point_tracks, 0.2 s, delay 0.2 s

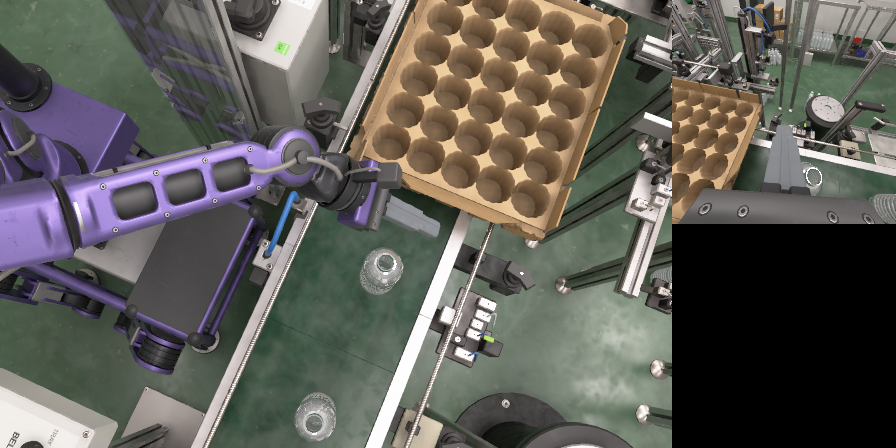R 126 5 811, 76 34 55, -27 94 -20, 0. Camera 1048, 0 -21 -98
0: (362.8, 194.4, 0.745)
1: (429.8, 219.5, 0.813)
2: (426.3, 233.5, 0.809)

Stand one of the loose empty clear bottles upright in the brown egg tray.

0: (310.4, 187.6, 0.756)
1: (386.0, 198.6, 0.829)
2: (370.0, 248.1, 0.814)
